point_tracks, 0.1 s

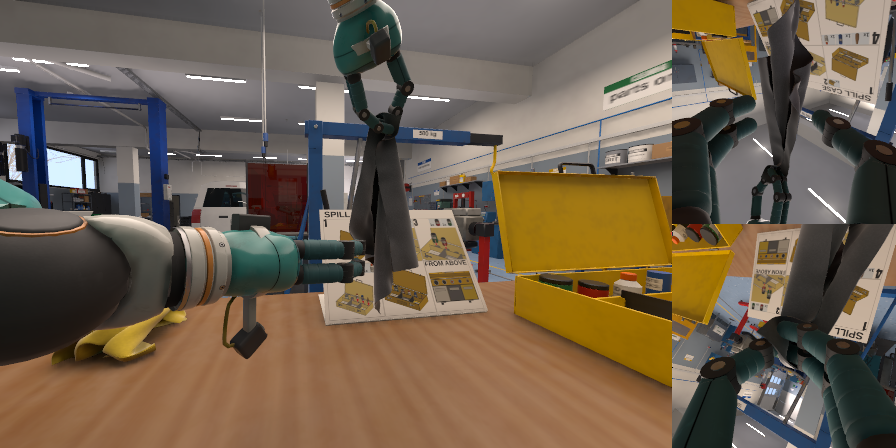R 84 -168 371, 40 62 68, -90 41 15, 0, tips 0 -7 145, 12 2 146, -12 3 147. L -5 37 295, 63 3 77, -77 -3 63, 51, tips 0 34 145, 12 -33 147, -12 -33 147. Base. Head 12 3. Camera 1109, 0 -100 -5
0: (363.5, 35.5, 0.289)
1: (391.6, 118.7, 0.369)
2: (380.3, 124.5, 0.372)
3: (0.000, -0.007, 0.145)
4: (0.012, 0.002, 0.146)
5: (-0.012, 0.003, 0.147)
10: (245.4, 260.1, 0.202)
11: (312.3, 248.5, 0.317)
12: (353.5, 254.7, 0.272)
13: (0.000, 0.034, 0.145)
14: (0.012, -0.033, 0.147)
15: (-0.012, -0.033, 0.147)
base: (0.000, 0.000, 0.000)
head: (0.209, 0.053)

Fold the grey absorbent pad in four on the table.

0: (359.4, 39.4, 0.294)
1: (389.5, 120.7, 0.371)
2: (378.2, 126.3, 0.376)
3: (0.000, 0.009, 0.137)
4: (0.012, -0.011, 0.140)
5: (-0.012, -0.011, 0.141)
10: (248.2, 260.5, 0.200)
11: (312.4, 248.6, 0.316)
12: (354.6, 254.6, 0.273)
13: (0.000, 0.035, 0.145)
head: (0.208, 0.055)
